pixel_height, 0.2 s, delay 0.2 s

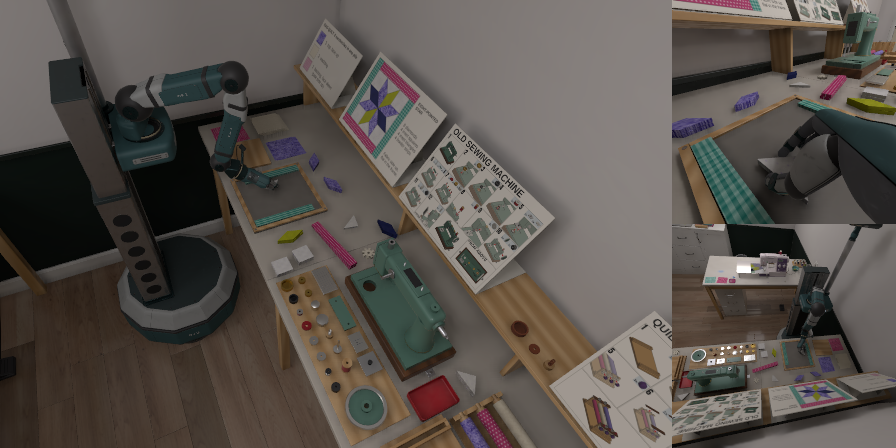R -176 1224 1275, 42 74 53, 78 0 -62, 14, tips 14 27 124, 15 67 125, 7 44 68. Base. Camera 1247, 5 75 66, 100 -7 0

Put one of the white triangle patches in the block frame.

R271182023509506493497t501502499i500498500m500500500 B500500500
